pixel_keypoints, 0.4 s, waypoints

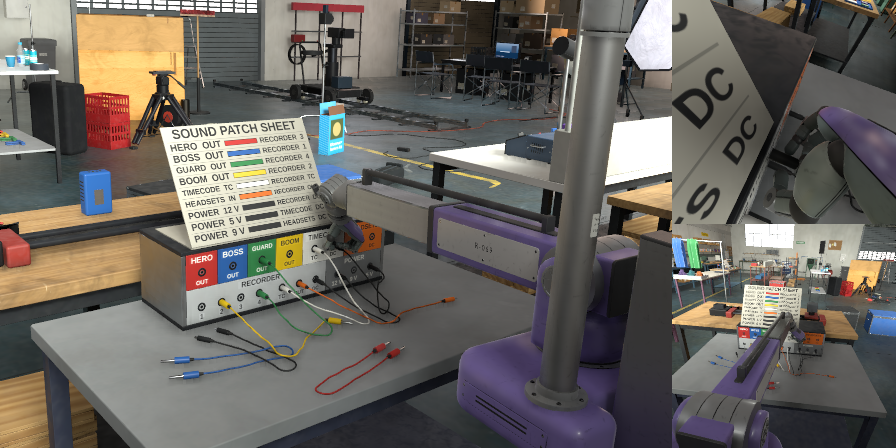R 0 75 1984, -39 80 44, 78 4 63, 7, tips 17 30 104, 18 67 105, 6 36 86, -9 31 78, -18 32 70. Base. Camera 751, 4 -96 -28

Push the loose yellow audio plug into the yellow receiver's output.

R524479485500534483511534486t499499500i500500500m500501502r500500500l500500501 B500500500
